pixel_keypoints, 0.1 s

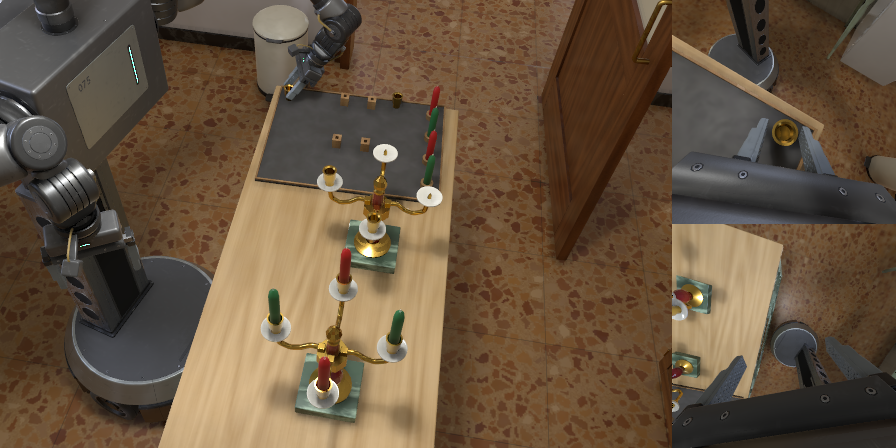R -399 79 1134, -4 61 79, -94 25 -23, 110. L -137 -396 1987, -60 56 57, -17 -79 60, 44. Base. Camera 2200, 4 -61 -79

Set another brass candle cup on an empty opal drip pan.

R245504500302553500224584500 L476256500452292496454305504 B500500500
